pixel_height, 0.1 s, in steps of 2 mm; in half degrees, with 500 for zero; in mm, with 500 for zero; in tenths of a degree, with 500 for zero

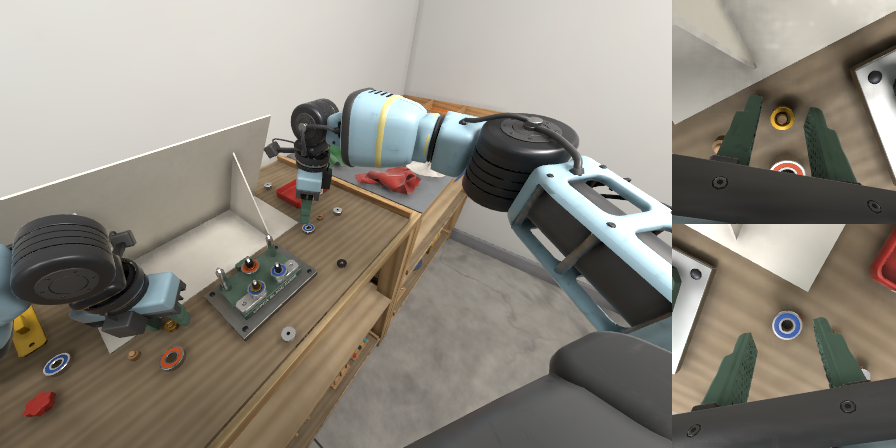R -72 354 447, -17 98 0, -1 0 100, 49. L -287 397 199, -3 98 17, 98 0 19, 37. Base. Camera 1291, 0 66 75, 100 0 0

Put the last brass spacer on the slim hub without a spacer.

R305210468 L168319447500500500463 B500500500
